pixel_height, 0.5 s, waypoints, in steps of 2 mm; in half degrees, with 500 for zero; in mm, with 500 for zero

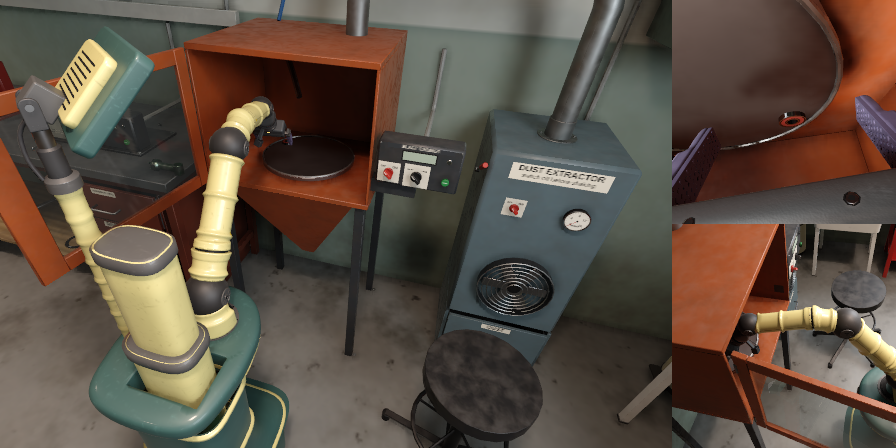R -217 630 1380, 8 78 61, -99 0 13, 110. Camera 1636, 2 60 80, 100 -3 0

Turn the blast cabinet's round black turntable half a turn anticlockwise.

R273137501503500499500
